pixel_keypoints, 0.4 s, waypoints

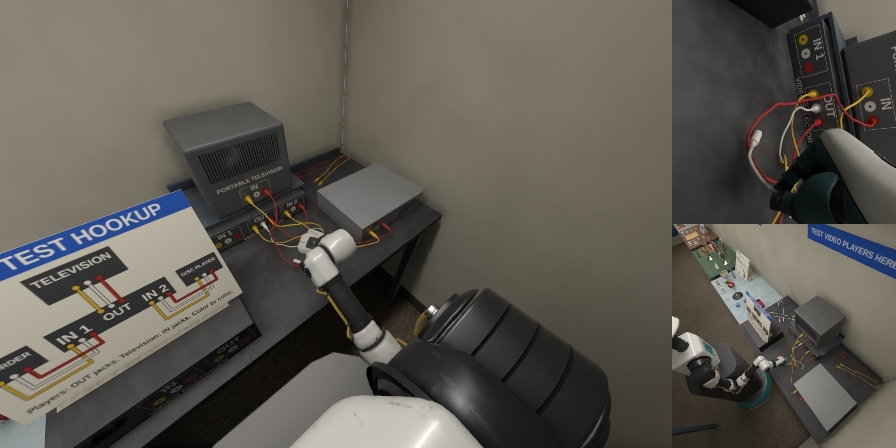R -65 93 745, 16 26 95, -94 -26 23, 0, tips 14 42 125, 17 53 126, 7 45 63, -10 43 56, -22 42 51. Base. Head -38 45. Camera 668, 1 -69 -73

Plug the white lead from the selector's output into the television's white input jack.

R471535490485546490477542493t503522491i504478490m500500500r499500500l500500500 B500500500
